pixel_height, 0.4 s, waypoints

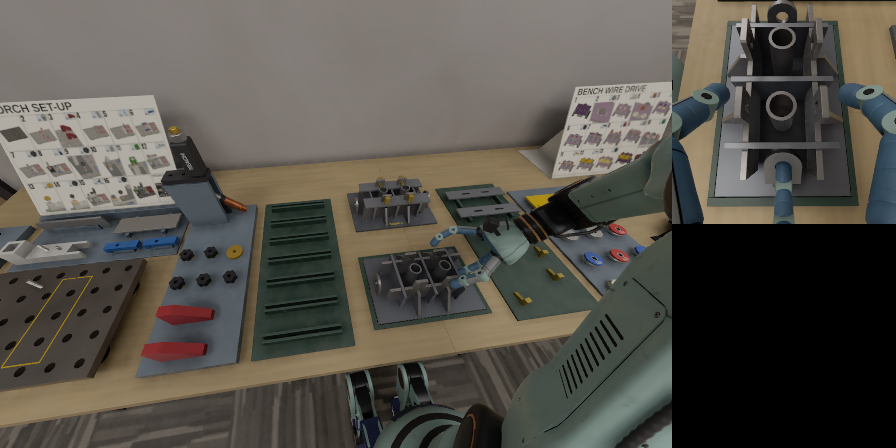R 268 462 262, -70 71 -9, 24 35 90, 104, tips 0 -60 146, 52 30 146, -52 29 147. Base. Camera 536, 0 77 64, 100 0 0

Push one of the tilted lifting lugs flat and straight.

R443267064502500487501t500500500i500500500m499501499 B501501500
